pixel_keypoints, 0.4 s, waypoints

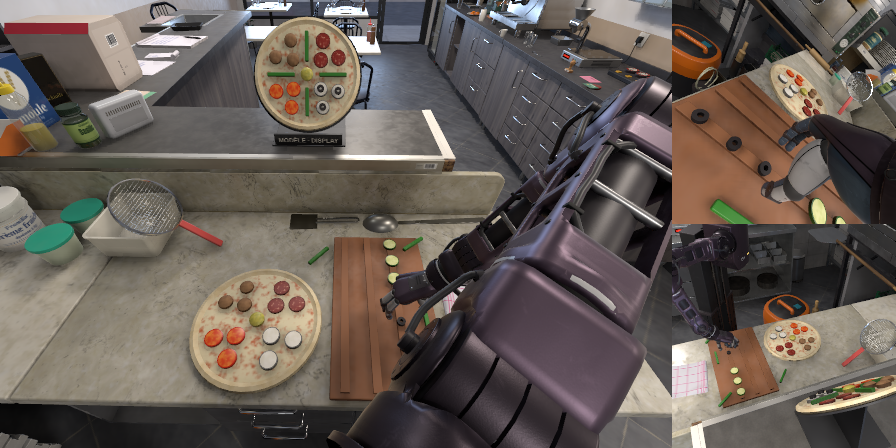R 146 190 615, 0 71 70, -100 -1 1, 50, tips 13 8 104, 20 70 105, 5 71 106, -8 34 56, -18 33 50. Base. Head -48 44. Camera 630, 0 -71 -70

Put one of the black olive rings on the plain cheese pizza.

R576586514578635511553634511t500507500i500494500m500493500r500499499l500500499 B500500500
